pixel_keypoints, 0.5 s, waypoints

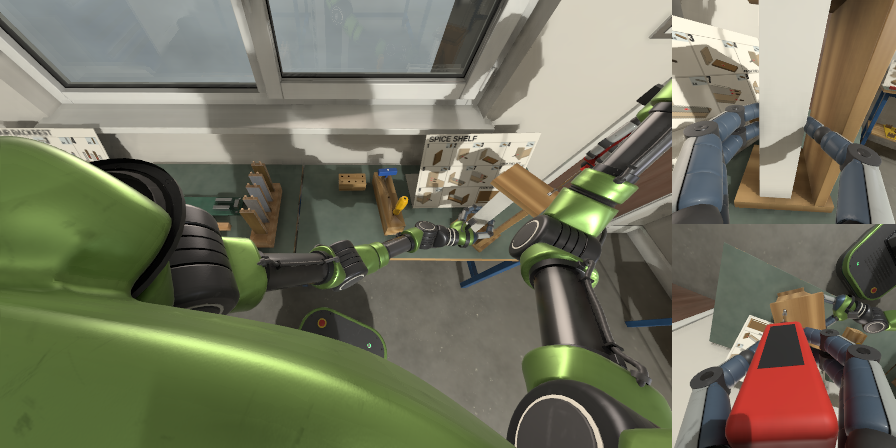R 622 -163 516, 1 47 88, -89 41 -21, 35, tips 0 -25 145, 12 27 146, -12 27 146. L 519 -25 786, 82 -51 27, 57 72 -38, 41, tips 0 28 144, 12 -30 146, -12 -30 146. Base. Camera 831, 0 -47 -88

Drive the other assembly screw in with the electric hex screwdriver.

R831324513770392507759400513t500535483i500467486m500467486 L623514500651495503641481496t500463482i500533488m500533488 B500500500
